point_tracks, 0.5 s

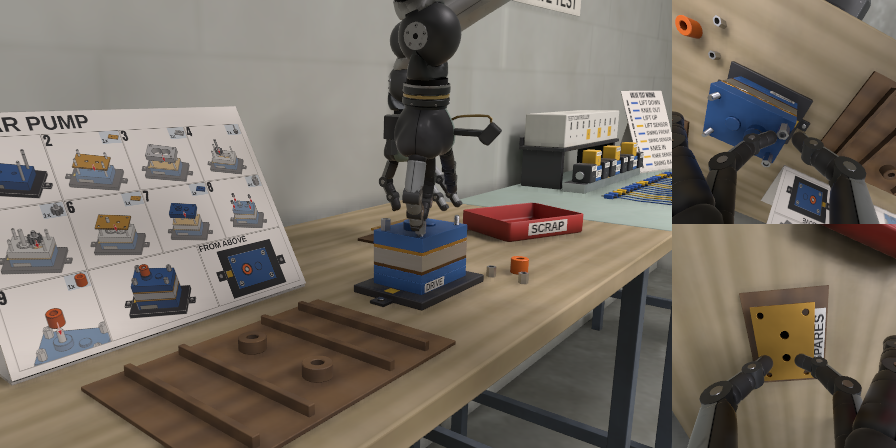R 137 -40 1197, 0 98 21, 74 14 -65, 24, tips 0 -22 145, 23 103 129, 0 20 147, -23 102 129. L 114 -14 824, 0 94 34, -36 32 -88, 16, tips 0 18 144, 23 -103 128, 0 -16 145, -23 -104 128. Base. Camera 287, -1 -98 -21
0: (405.7, 141.6, 1.172)
1: (395.3, 201.3, 1.212)
2: (413.7, 203.9, 1.183)
3: (0.000, -0.022, 0.145)
4: (0.023, 0.103, 0.129)
5: (0.000, 0.020, 0.147)
6: (-0.023, 0.102, 0.129)
10: (423.6, 125.4, 0.783)
11: (415.7, 217.1, 0.808)
12: (422.0, 209.0, 0.840)
13: (0.000, 0.018, 0.144)
14: (0.023, -0.103, 0.128)
15: (0.000, -0.016, 0.145)
16: (-0.023, -0.104, 0.128)
base: (0.000, 0.000, 0.000)

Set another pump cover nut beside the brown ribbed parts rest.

0: (405.6, 141.9, 1.172)
1: (395.2, 201.6, 1.212)
2: (413.6, 204.2, 1.183)
3: (0.000, -0.023, 0.145)
5: (0.000, 0.020, 0.146)
10: (423.2, 130.6, 0.786)
11: (403.5, 218.1, 0.825)
12: (433.1, 217.5, 0.828)
13: (0.000, 0.020, 0.145)
14: (0.023, -0.102, 0.129)
15: (0.000, -0.018, 0.146)
16: (-0.023, -0.103, 0.129)
